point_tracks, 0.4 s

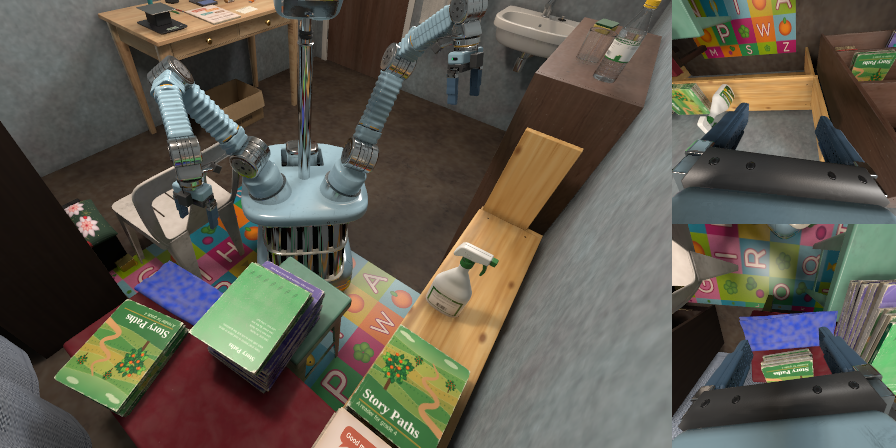R -404 -17 1018, -11 74 66, 93 31 -20, 93. L 376 -378 1018, 14 84 52, 79 -41 45, 94. Camera 1476, 7 -67 -73
0: (190.9, 183.8, 0.939)
1: (181.7, 211.3, 1.030)
2: (214.3, 223.2, 1.007)
10: (465.0, 49.7, 0.955)
11: (474.5, 90.0, 1.044)
12: (450.4, 99.5, 0.992)

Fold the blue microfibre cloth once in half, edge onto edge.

done
